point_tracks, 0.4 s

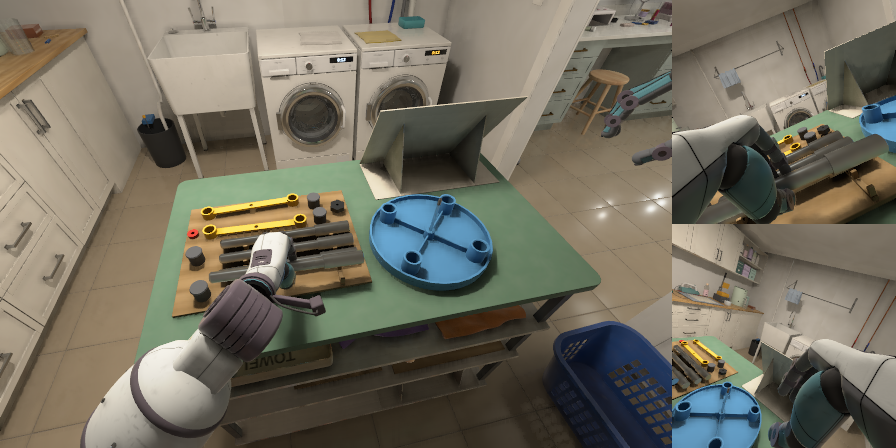R 490 -138 507, -37 53 76, -49 -81 33, 41, tips 21 27 153, 30 88 155, 6 89 154. L -101 92 657, 12 34 93, 19 92 -35, 18, tips 21 -40 153, 30 -78 154, 6 -78 154. Base. Head 6 46. Camera 618, 0 -70 -72
0: (727.0, 74.4, 0.415)
1: (644.7, 153.0, 0.497)
2: (615.2, 126.9, 0.516)
3: (0.021, 0.027, 0.153)
4: (0.030, 0.088, 0.155)
5: (0.006, 0.089, 0.154)
10: (270.7, 251.9, 0.544)
11: (289.5, 274.2, 0.650)
12: (287.1, 257.3, 0.663)
13: (0.021, -0.040, 0.153)
14: (0.030, -0.078, 0.154)
15: (0.006, -0.078, 0.154)
base: (0.000, 0.000, 0.000)
head: (0.101, 0.799)

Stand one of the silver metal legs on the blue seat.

0: (727.5, 74.2, 0.415)
1: (645.0, 152.9, 0.496)
2: (615.6, 126.7, 0.516)
3: (0.022, 0.027, 0.153)
4: (0.030, 0.088, 0.154)
5: (0.006, 0.088, 0.154)
10: (281.1, 238.3, 0.528)
11: (296.2, 258.1, 0.638)
12: (295.4, 247.7, 0.645)
13: (0.023, -0.061, 0.145)
14: (0.030, -0.063, 0.149)
15: (0.006, -0.070, 0.151)
